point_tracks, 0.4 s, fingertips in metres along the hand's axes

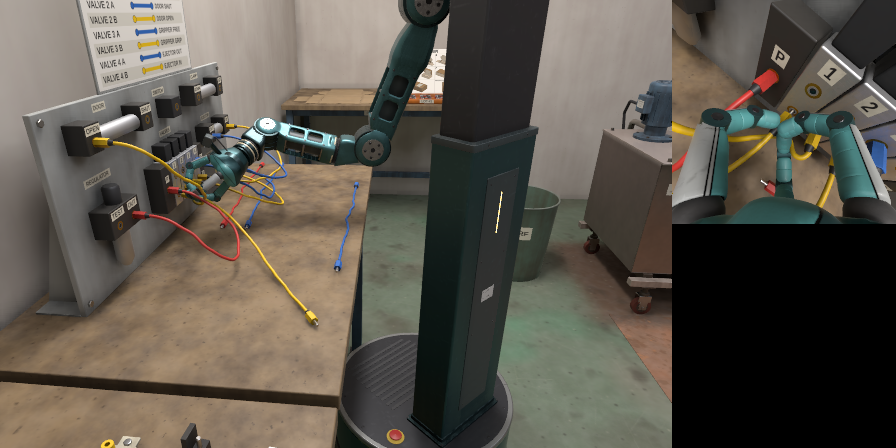R -349 -71 1083, -83 56 0, -22 -33 92, 5, tips 0 -14 138, 1 1 129, -14 8 138. Base. Camera 1290, -2 -91 -42
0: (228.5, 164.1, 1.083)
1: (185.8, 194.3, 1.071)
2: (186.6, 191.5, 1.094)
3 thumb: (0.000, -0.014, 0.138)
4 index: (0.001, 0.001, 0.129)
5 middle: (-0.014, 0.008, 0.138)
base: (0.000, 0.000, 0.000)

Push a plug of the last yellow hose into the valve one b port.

0: (225.5, 161.8, 1.086)
1: (182.6, 191.0, 1.078)
2: (183.3, 188.7, 1.096)
3 thumb: (0.000, -0.003, 0.131)
4 index: (0.002, 0.001, 0.129)
5 middle: (-0.001, 0.000, 0.128)
